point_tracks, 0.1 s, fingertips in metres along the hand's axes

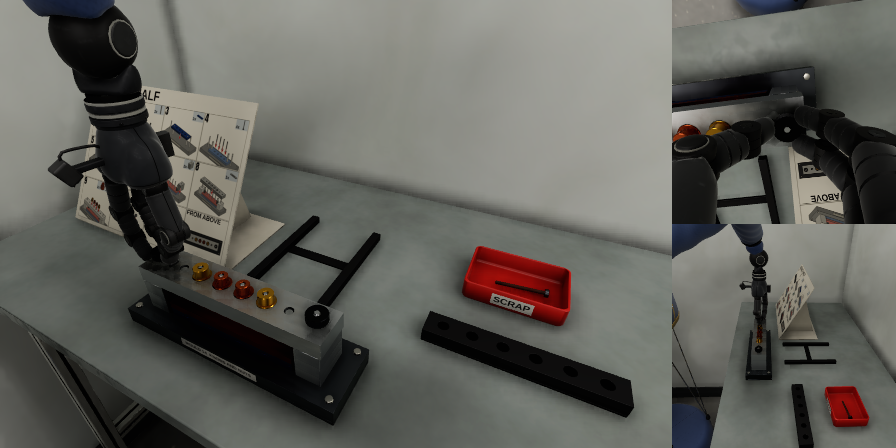R -245 32 530, 1 84 54, -78 -34 53, 16, tips 0 -20 176, 15 19 178, -15 19 178. Base. Camera 435, -1 -84 -54
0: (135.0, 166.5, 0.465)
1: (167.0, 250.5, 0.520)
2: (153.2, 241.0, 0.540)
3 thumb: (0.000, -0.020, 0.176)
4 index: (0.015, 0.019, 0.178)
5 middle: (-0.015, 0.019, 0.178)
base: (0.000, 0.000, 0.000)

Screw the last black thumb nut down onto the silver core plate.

0: (134.1, 165.9, 0.465)
1: (159.9, 249.2, 0.521)
2: (158.5, 241.1, 0.538)
3 thumb: (0.000, -0.008, 0.171)
4 index: (0.015, 0.009, 0.174)
5 middle: (-0.015, 0.011, 0.174)
